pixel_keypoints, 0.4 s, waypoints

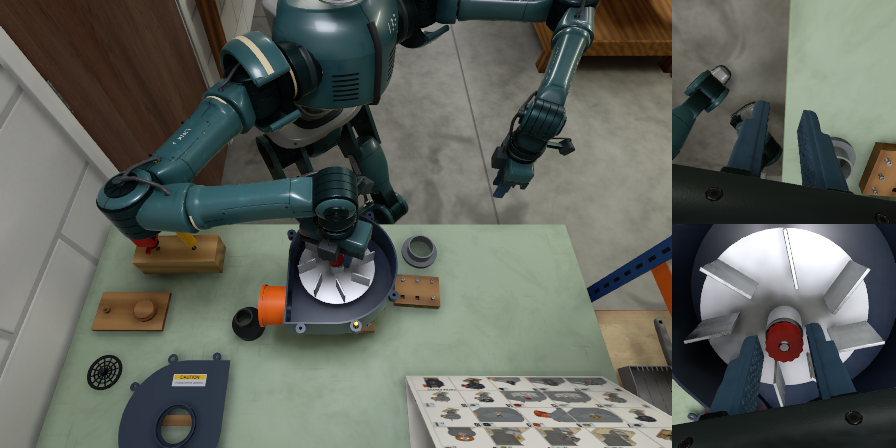R 0 61 712, 1 50 87, 94 30 -18, 35. L 371 -84 867, 0 49 87, -19 85 -48, 24. Base. Camera 1635, -1 -50 -87

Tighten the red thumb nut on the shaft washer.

R499500502487558485511537518 L683392500661455500661432500 B500500500
